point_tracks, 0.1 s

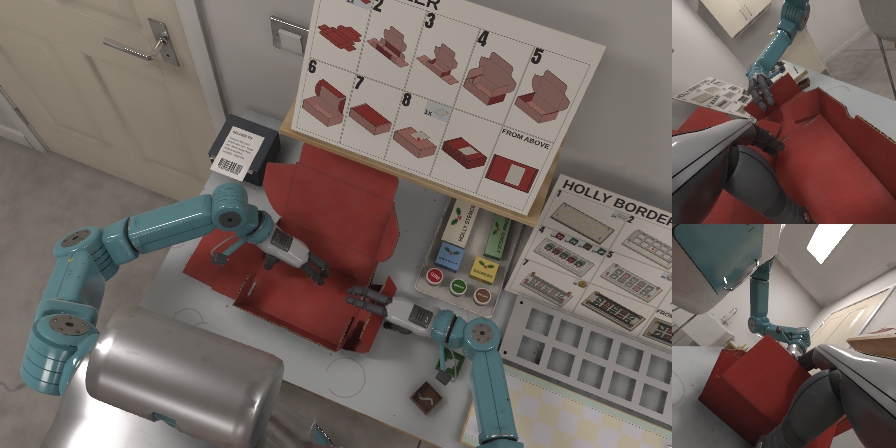R 68 172 1393, -64 0 76, -64 -54 -54, 96, tips 16 -12 123, 21 103 125, 4 106 125. L -84 97 1432, 7 47 88, -96 -22 19, 96, tips 15 10 124, 21 -103 125, 4 -104 126. Base. Camera 2281, 0 -39 -92
0: (413.9, 316.3, 1.301)
1: (387.2, 324.1, 1.424)
2: (350.7, 296.0, 1.362)
3: (0.016, -0.012, 0.123)
4: (0.021, 0.103, 0.125)
5: (0.004, 0.106, 0.125)
10: (285.9, 244.5, 1.327)
11: (266.5, 264.5, 1.443)
12: (320.8, 277.8, 1.421)
13: (0.015, 0.010, 0.124)
14: (0.021, -0.103, 0.125)
15: (0.004, -0.104, 0.126)
base: (0.000, 0.000, 0.000)

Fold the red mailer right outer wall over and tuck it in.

0: (413.8, 316.3, 1.302)
1: (387.1, 324.1, 1.425)
2: (350.7, 296.0, 1.362)
3: (0.015, -0.012, 0.123)
4: (0.021, 0.106, 0.124)
5: (0.004, 0.106, 0.126)
10: (277.7, 234.6, 1.314)
11: (262.6, 263.6, 1.426)
12: (318.0, 270.6, 1.399)
13: (0.016, 0.012, 0.123)
14: (0.021, -0.105, 0.124)
15: (0.004, -0.106, 0.125)
